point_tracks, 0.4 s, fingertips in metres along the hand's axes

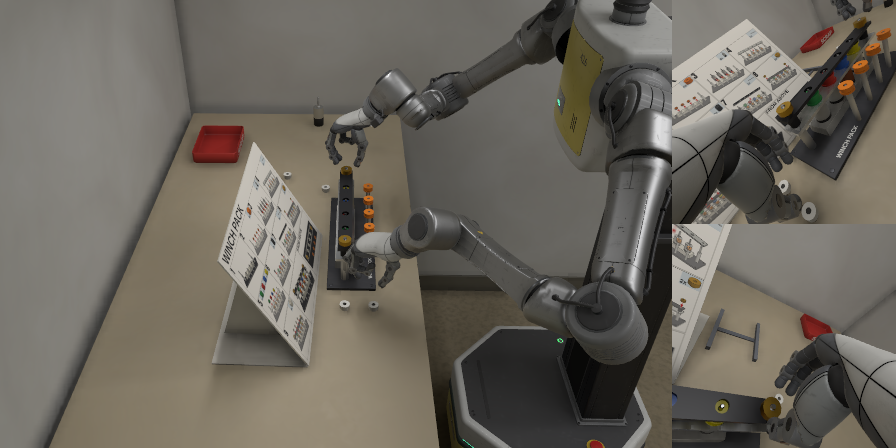R 27 -160 1639, 0 81 59, -90 -25 35, 35, tips 14 25 134, 25 77 135, 6 76 135, -11 43 71. L 74 109 1378, -8 74 67, 86 39 -33, 36, tips 14 -24 134, 25 -76 135, 6 -76 135, -11 -44 71. Base. Camera 988, 0 -81 -59
0: (346.5, 115.4, 1.568)
1: (356.1, 161.3, 1.629)
2: (335.9, 156.4, 1.648)
3 thumb: (0.014, 0.025, 0.134)
4 index: (0.025, 0.077, 0.135)
5 middle: (0.006, 0.076, 0.135)
6 ring: (-0.011, 0.043, 0.071)
10: (377.2, 233.0, 1.298)
11: (382.2, 280.3, 1.368)
12: (358.8, 269.2, 1.387)
13 thumb: (0.014, -0.024, 0.134)
14 index: (0.025, -0.076, 0.135)
15 middle: (0.006, -0.076, 0.135)
16 ring: (-0.011, -0.044, 0.071)
base: (0.000, 0.000, 0.000)

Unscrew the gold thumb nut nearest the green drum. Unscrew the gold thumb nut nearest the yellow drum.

0: (346.3, 115.9, 1.568)
1: (356.1, 161.6, 1.630)
2: (336.0, 156.7, 1.649)
3 thumb: (0.015, 0.025, 0.134)
4 index: (0.026, 0.076, 0.135)
5 middle: (0.007, 0.077, 0.135)
10: (357.3, 192.0, 1.307)
11: (365.7, 242.3, 1.373)
12: (343.1, 234.3, 1.391)
13 thumb: (0.014, -0.025, 0.134)
14 index: (0.025, -0.076, 0.136)
15 middle: (0.007, -0.076, 0.135)
16 ring: (-0.010, -0.044, 0.071)
